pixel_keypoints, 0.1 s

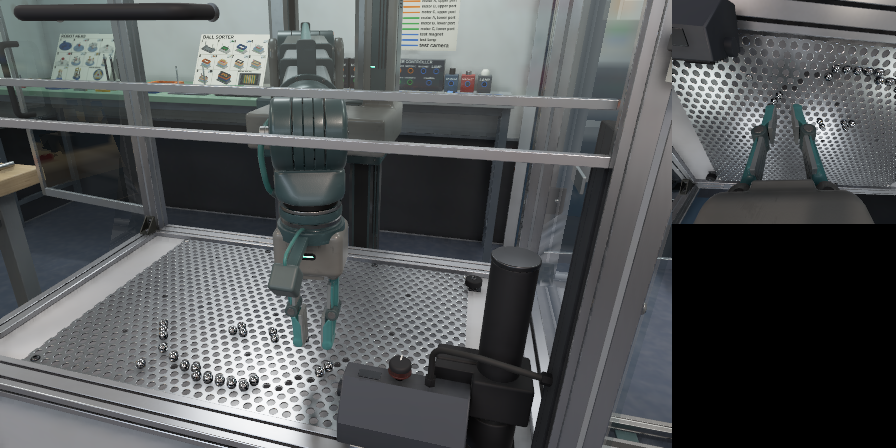R -25 123 542, 1 92 40, -99 -6 15, 19. Camera 382, 0 -92 -39

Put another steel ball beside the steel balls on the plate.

R478532474497680471463673476
